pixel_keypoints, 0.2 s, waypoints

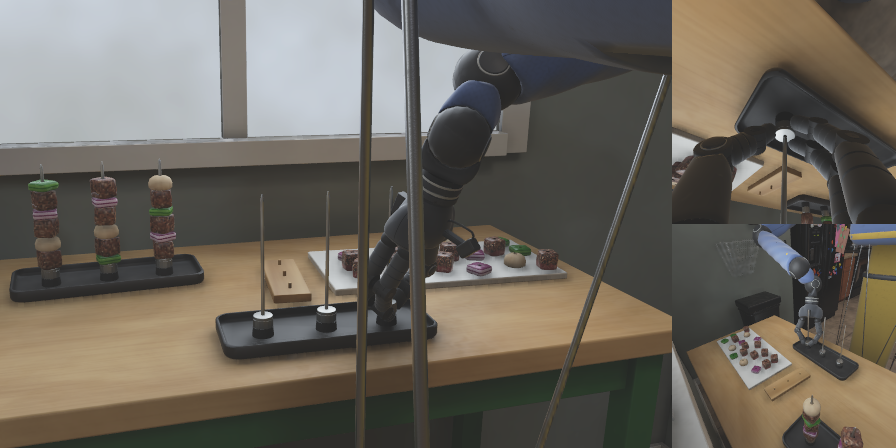R 77 109 1031, -29 83 48, -68 18 -71, 15, tips 0 -21 176, 15 17 177, -15 17 177. Camera 414, 2 -97 -26

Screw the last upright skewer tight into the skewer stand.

R576511490558610490547613505t500520492i500485494m500488495
